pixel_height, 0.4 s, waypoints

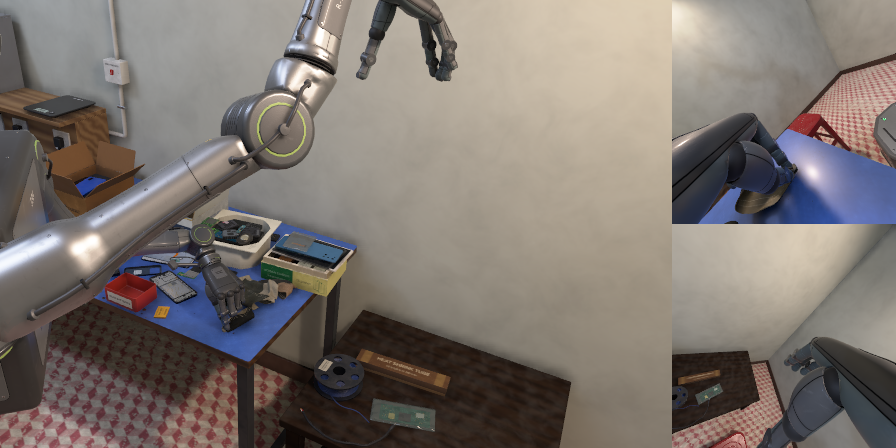R 126 235 982, 0 100 0, 95 0 32, 114, tips 18 -13 147, 25 124 148, 5 125 149, -15 125 145, -33 123 122. L -239 1033 1276, 19 95 -24, -59 30 75, 0, tips 16 -50 148, 19 -66 151, 7 -52 79, -11 -48 71, -25 -48 64. Camera 1054, 3 48 88, 100 -7 0

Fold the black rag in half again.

R400069818500500500500 L224322019521500516501t505469486i507536483m500499496r500499496l500499497
